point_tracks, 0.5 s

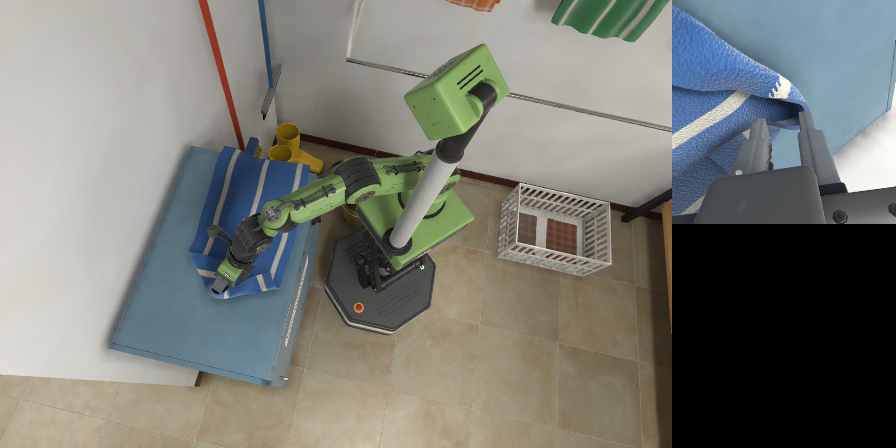R -295 150 1108, -51 56 65, -32 58 -75, 26. Camera 2282, 6 -37 -93
0: (237.6, 257.5, 1.030)
1: (225.4, 275.1, 1.125)
2: (216.2, 287.1, 1.091)

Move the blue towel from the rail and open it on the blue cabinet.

0: (228.7, 241.4, 1.031)
1: (227.8, 263.3, 1.133)
2: (212.3, 273.2, 1.098)
